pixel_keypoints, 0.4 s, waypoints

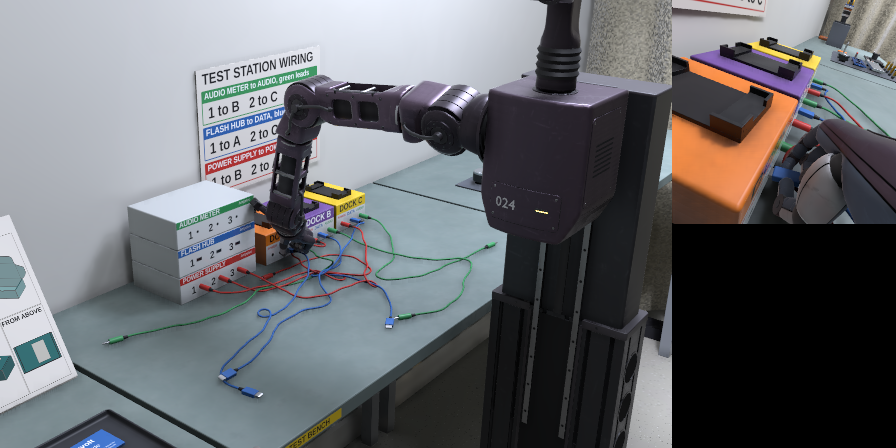R -111 66 1935, -33 73 60, 64 -29 71, 0, tips 11 34 89, 14 52 94, 6 38 53, -9 36 47, -19 35 43. Base. Camera 1642, 1 -93 -37

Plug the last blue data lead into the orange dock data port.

R461482501442545498450540501t508520484i508470477m500500500r500500501l501500500 B500500500
